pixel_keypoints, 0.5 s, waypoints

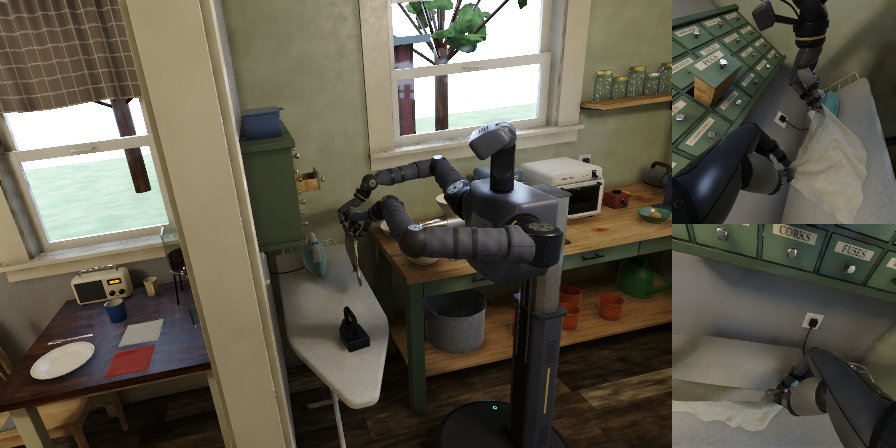R 49 20 1820, 4 100 -3, -99 5 15, 0, tips 15 40 125, 16 54 126, 7 45 63, -10 43 56, -22 42 51. L 80 46 1649, -26 86 45, 68 49 -55, 0, tips 15 -40 124, 17 -54 125, 6 -44 67, -10 -42 60, -21 -41 54. Camera 1794, -10 -93 -36

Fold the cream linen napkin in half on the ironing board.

R511479501515520499510521499t501513496i502485494m500499501r500500500l501499501 L528483497522526496519522496t501494498i501505498m500500499r499500499l500500499
